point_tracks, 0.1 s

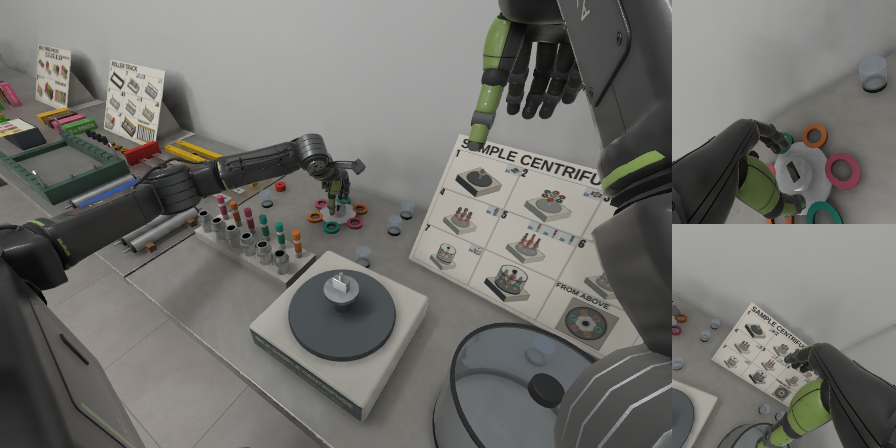R 172 -108 333, 3 78 62, 67 -48 57, 96, tips 15 -12 123, 21 106 124, 4 106 125, -13 107 122, -28 104 102. L 5 -60 886, 2 78 62, -37 59 -72, 64, tips 15 -7 125, 23 -86 126, 6 -86 126, -10 -40 66, -22 -39 60. Base. Camera 550, -3 -78 -62
0: (544.1, -26.8, 0.259)
1: (476.9, 137.2, 0.300)
2: (519.2, 104.5, 0.366)
3: (0.015, -0.012, 0.123)
4: (0.021, 0.106, 0.124)
5: (0.004, 0.106, 0.125)
6: (-0.013, 0.107, 0.122)
7: (-0.028, 0.104, 0.102)
10: (335.8, 162.2, 0.812)
11: (331.1, 209.6, 0.856)
12: (342.2, 193.3, 0.917)
13: (0.015, -0.007, 0.125)
14: (0.023, -0.086, 0.126)
15: (0.006, -0.086, 0.126)
16: (-0.010, -0.040, 0.066)
17: (-0.022, -0.039, 0.060)
base: (0.000, 0.000, 0.000)

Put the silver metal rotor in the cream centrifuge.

0: (544.0, -26.5, 0.259)
1: (476.9, 137.4, 0.301)
2: (519.2, 104.6, 0.367)
10: (336.0, 166.4, 0.819)
11: (331.2, 213.3, 0.863)
12: (342.3, 196.7, 0.924)
16: (-0.010, -0.040, 0.065)
17: (-0.021, -0.040, 0.059)
